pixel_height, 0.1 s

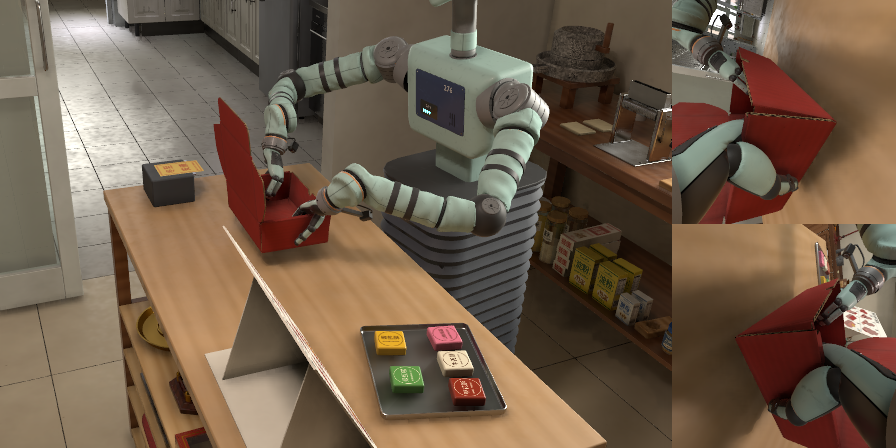R -148 818 1730, -48 87 -13, 39 8 -92, 8, tips 9 28 104, 16 49 102, 3 49 102. L -48 821 1517, -42 87 -25, 52 0 -85, 8, tips 6 -28 104, 14 -48 102, 3 -50 103. Base. Camera 877, 2 46 89, 100 -5 0

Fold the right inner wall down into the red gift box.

R263175113498502498497t500503499i500500500m500501500 L299218107501500501498t500496499i500500500m500499500 B500500500
